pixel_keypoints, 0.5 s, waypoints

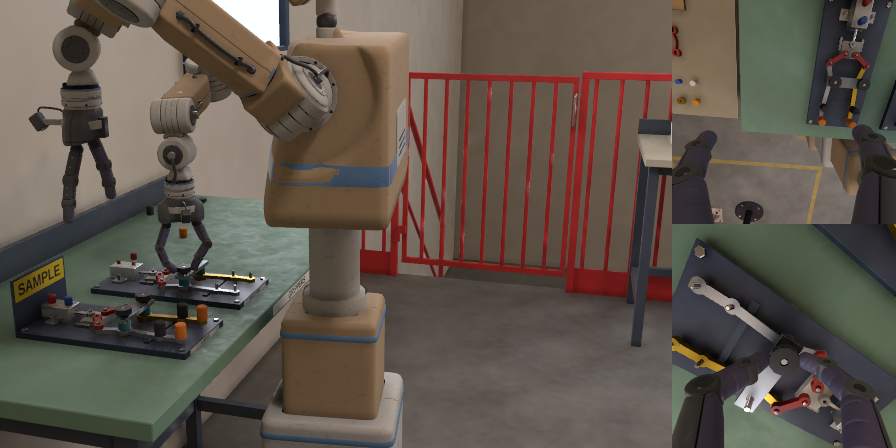R -311 84 1707, 0 96 28, -96 8 -26, 25, tips 0 -21 146, 0 21 147. L -382 -35 1300, 0 96 27, 16 -27 95, 126, tips 0 75 146, 0 -74 147. Base. Camera 1472, 0 -96 -27

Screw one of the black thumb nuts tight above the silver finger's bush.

R345474500357554509339564491t500497500i500504500 L249351500275449500234483500 B500500500
